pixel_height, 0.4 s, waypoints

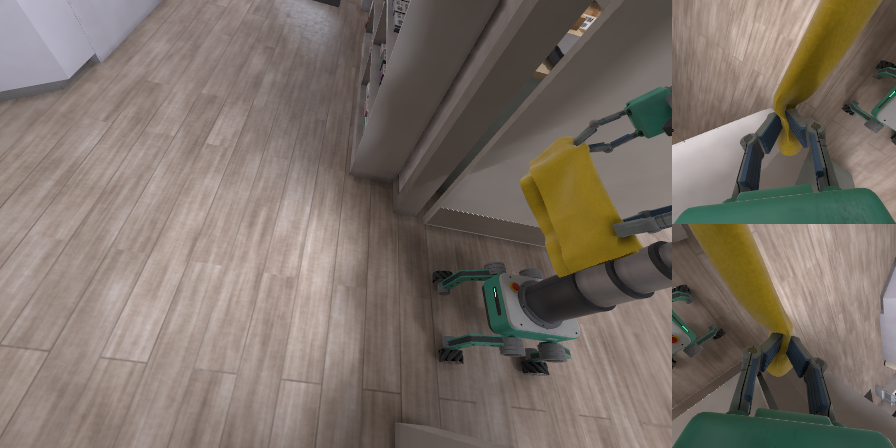R 595 323 447, -47 88 5, -63 -37 68, 7. L 575 324 242, -46 89 5, 75 37 55, 7. Base. Camera 853, 16 85 50, 98 -19 0

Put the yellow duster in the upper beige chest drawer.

R581144529500501500497 L622227528500500500497 B543501500
